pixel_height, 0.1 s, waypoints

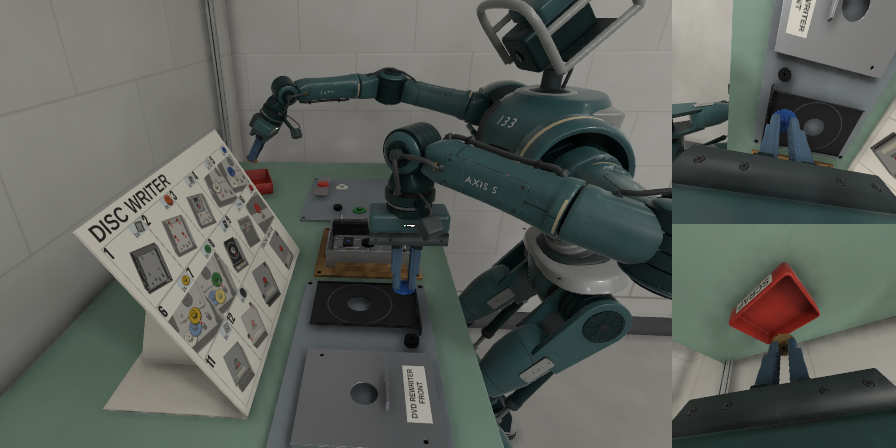R -240 352 1148, -50 86 10, -20 -1 -98, 12. L 101 366 536, 1 100 0, -100 1 7, 12. Base. Camera 448, -1 45 89, 100 1 0

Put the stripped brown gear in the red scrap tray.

R253155095500501499495 L403279082500500500494 B501500500
